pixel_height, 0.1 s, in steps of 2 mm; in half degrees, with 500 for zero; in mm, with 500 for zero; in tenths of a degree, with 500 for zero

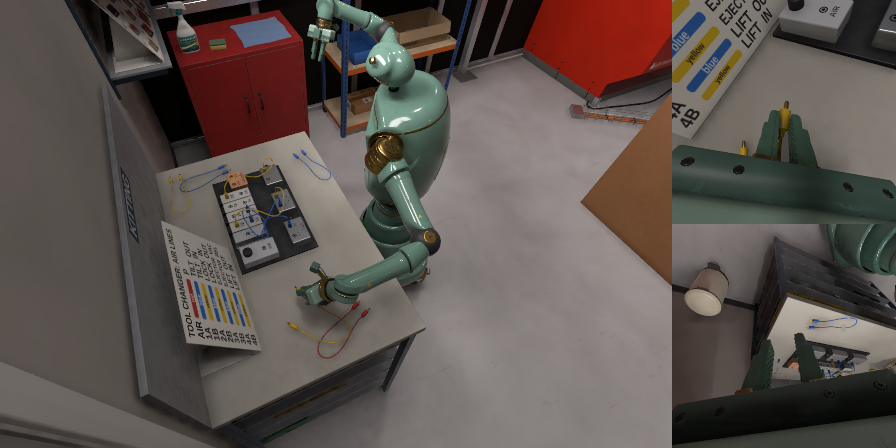R -84 866 1581, -23 90 -37, 86 1 -52, 26. L -109 1082 535, -67 68 30, 66 36 66, 12. Base. Camera 2020, 0 80 60, 100 0 0

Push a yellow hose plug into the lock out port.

R316056577 L300280478478525510488 B500500500
